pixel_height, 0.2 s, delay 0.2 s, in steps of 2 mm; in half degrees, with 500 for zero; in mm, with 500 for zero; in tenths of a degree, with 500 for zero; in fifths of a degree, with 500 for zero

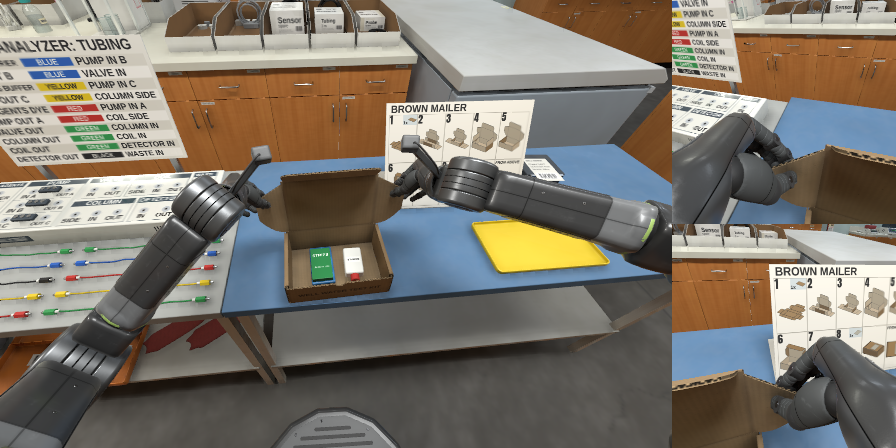R 137 408 475, -47 83 30, 42 -8 90, 0, tips 15 38 124, 20 50 126, 4 52 125, -13 53 122, -28 49 109. L -157 408 435, 38 83 42, 65 8 -76, 0, tips 15 -39 124, 22 -52 125, 4 -53 125, -13 -53 122, -28 -51 110. Base. Head -3 46. Camera 1396, 0 74 67, 100 0 0

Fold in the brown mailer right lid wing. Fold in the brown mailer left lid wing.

R393192495496523503500t503520492i500489495m500496498r501495498l500499500 L266204495496477497500t502484494i499508497m500504498r501506497l500500500 E499500
